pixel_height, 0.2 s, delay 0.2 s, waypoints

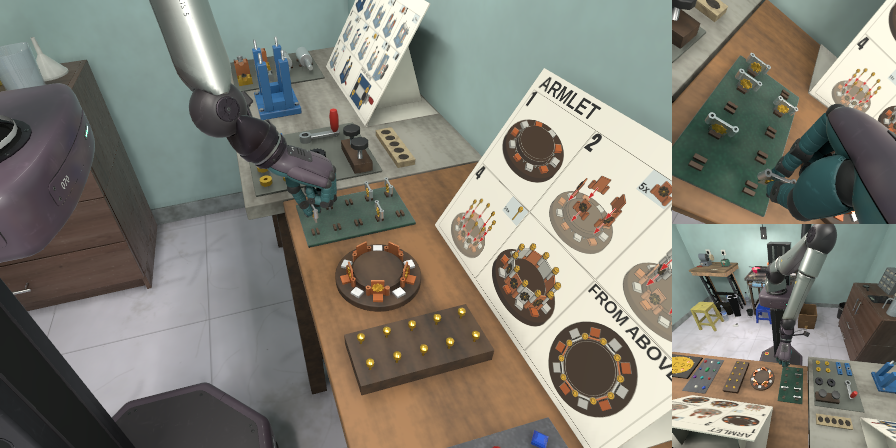R -67 465 600, 0 100 0, 98 0 19, 0, tips 15 37 125, 17 50 125, 6 44 70, -10 40 62, -21 40 56. Base. Camera 525, -4 64 77, 100 7 0

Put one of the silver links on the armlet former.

R325201080499544499500t502513496i501493496m500500497r500500498l500500498 B500500500
